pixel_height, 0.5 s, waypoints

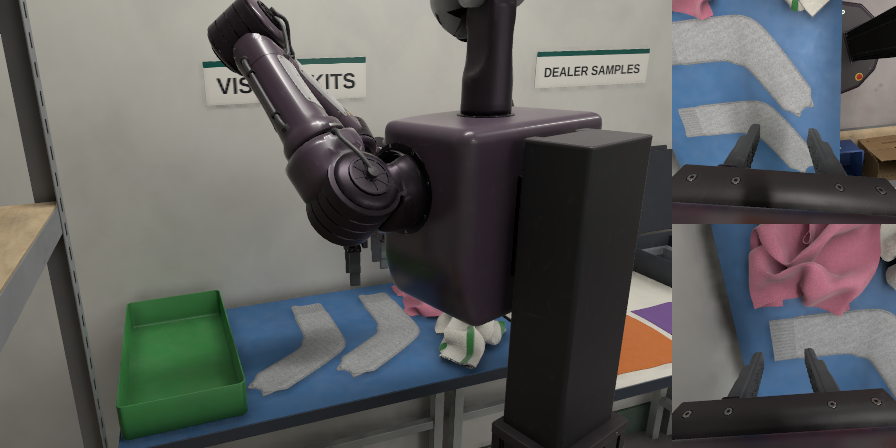R 101 519 1314, 1 100 -5, 29 -5 -96, 48. L 24 430 1021, 1 100 1, 11 1 -99, 56. Base. Camera 628, -1 30 95, 100 3 0

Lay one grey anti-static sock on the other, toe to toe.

R377261105500501499500 L351288168500420498492 B500500500
